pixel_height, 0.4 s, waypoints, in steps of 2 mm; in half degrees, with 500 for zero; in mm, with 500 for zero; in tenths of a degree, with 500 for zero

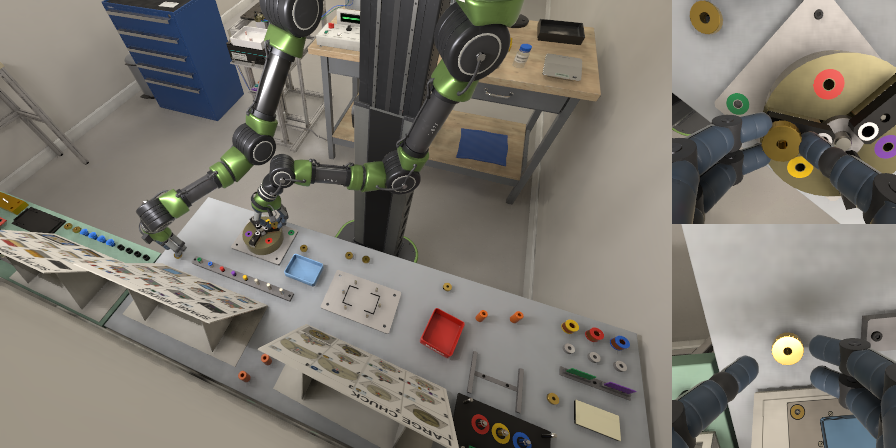R -596 910 561, 0 100 0, 92 0 -38, 34, tips 0 -26 146, 12 25 146, -12 25 146. L -248 867 624, 0 100 -1, -96 0 -29, 16, tips 0 17 145, 12 -16 146, -12 -15 146. Base. Camera 1808, -4 81 58, 100 4 0

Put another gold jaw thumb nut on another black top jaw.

R176253433500500500500t500500500i500500500m500500500 L273223471500500500485t500490496i500507498m500508497 B500500500
